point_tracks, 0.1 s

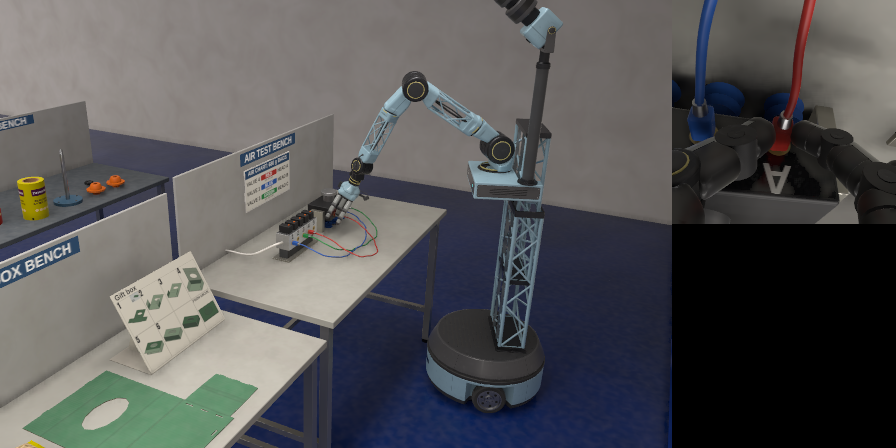R 16 -61 3230, -40 80 45, -31 35 -89, 10, tips 0 -18 175, 30 95 176, 0 15 178, -30 94 176. Base. Camera 1247, 2 -93 -37
0: (347.9, 191.5, 3.176)
1: (339.1, 210.0, 3.243)
2: (337.4, 211.9, 3.217)
3: (0.000, -0.018, 0.175)
4: (0.030, 0.095, 0.176)
5: (0.000, 0.015, 0.178)
6: (-0.030, 0.094, 0.176)
base: (0.000, 0.000, 0.000)

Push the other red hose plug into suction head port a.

0: (347.8, 191.3, 3.177)
1: (339.1, 209.8, 3.244)
2: (337.4, 211.8, 3.217)
3: (0.000, -0.019, 0.175)
5: (0.000, 0.015, 0.177)
